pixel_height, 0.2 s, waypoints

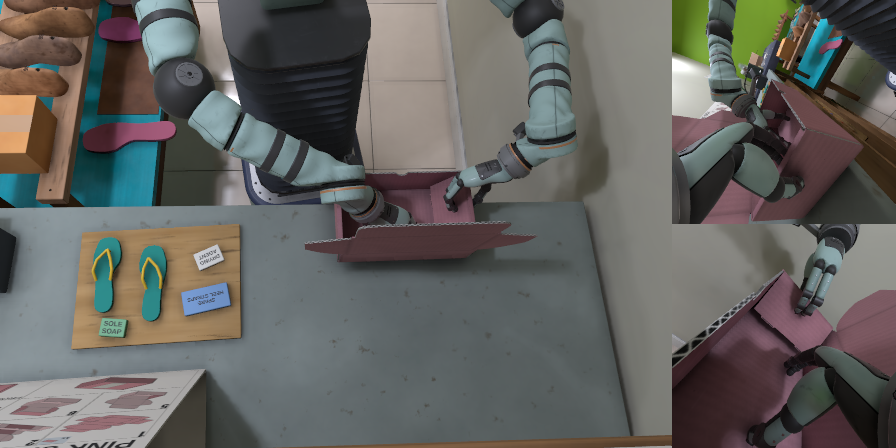R 142 967 336, 2 100 -5, 97 -3 -22, 81, tips 16 -7 102, 18 89 104, 7 83 106. L 274 913 373, -8 93 -36, 99 12 10, 25, tips 14 -21 104, 17 -59 105, 4 -57 104. Base. Camera 981, 3 94 34, 100 -4 0

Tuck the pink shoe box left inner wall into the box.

R388230008501500502499t500501500i500500500m499502501 L462203068500500500485t500496500i500504499m500501500 B500500500
